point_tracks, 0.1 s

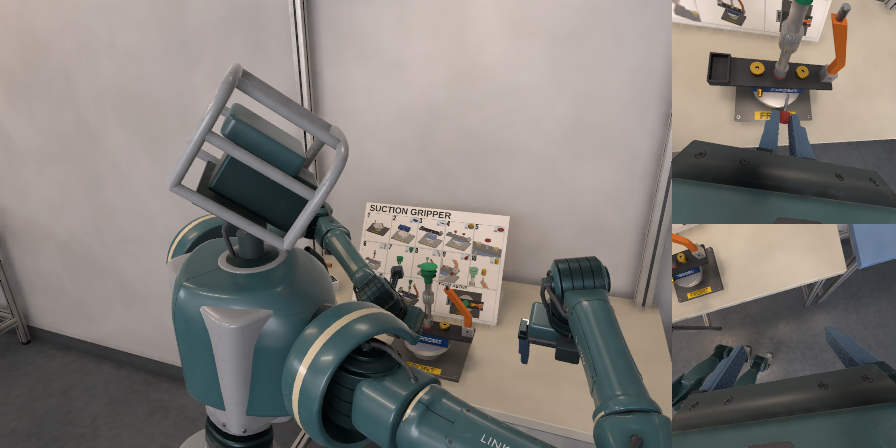R 363 221 808, 23 70 67, 90 12 -43, 110. L 175 240 1159, 46 48 75, 80 14 -58, 14. Base. Camera 1644, -6 -92 -39
0: (571.0, 319.1, 0.727)
1: (521.4, 353.5, 0.836)
2: (611.1, 372.8, 0.780)
10: (392.6, 310.2, 1.069)
11: (419.1, 331.1, 1.149)
12: (405.8, 327.1, 1.169)
base: (0.000, 0.000, 0.000)

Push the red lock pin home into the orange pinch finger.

0: (571.3, 319.2, 0.727)
1: (521.5, 353.5, 0.836)
2: (611.2, 372.9, 0.781)
10: (421.8, 325.5, 1.047)
11: (439.2, 340.8, 1.141)
12: (430.7, 338.4, 1.150)
